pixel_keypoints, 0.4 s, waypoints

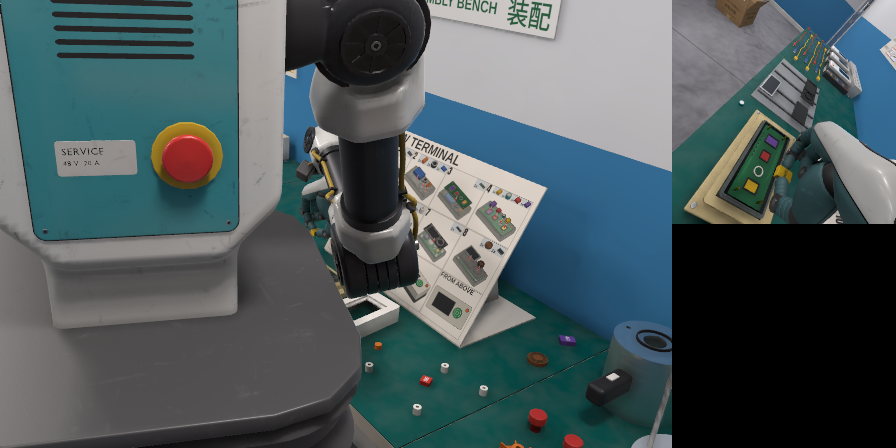R -35 21 1218, -5 91 41, -55 -37 75, 3, tips 18 33 106, 18 58 108, 7 45 62, -10 43 56, -22 41 51. Base. Camera 625, 5 -91 -41

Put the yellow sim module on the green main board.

R482427504483518505477513502t500506497i501493496m500500500r500500500l501499501 B500500500
